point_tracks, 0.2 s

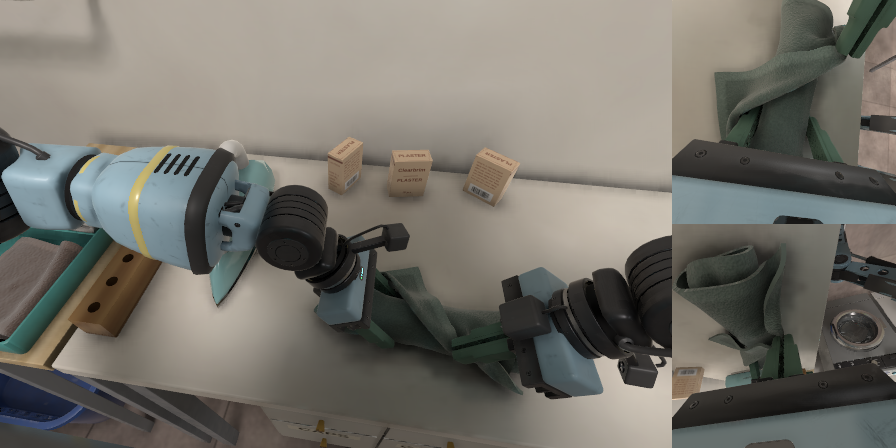R 155 151 390, -56 47 68, -15 75 -64, 3. L 71 132 467, 56 62 56, -16 74 -65, 63. Base. Head 9 49. Camera 1281, 0 -66 -75
0: (569.9, 323.0, 0.308)
1: (463.4, 339.3, 0.398)
2: (465.4, 358.9, 0.383)
10: (338.3, 270.4, 0.400)
11: (382.6, 343.7, 0.439)
12: (386.3, 289.8, 0.494)
base: (0.000, 0.000, 0.000)
head: (0.152, 0.849)

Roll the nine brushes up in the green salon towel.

0: (570.3, 323.7, 0.308)
1: (464.2, 341.3, 0.397)
2: (466.3, 360.6, 0.382)
10: (341.5, 269.0, 0.400)
11: (385.6, 343.1, 0.439)
12: (388.4, 286.9, 0.496)
head: (0.154, 0.849)
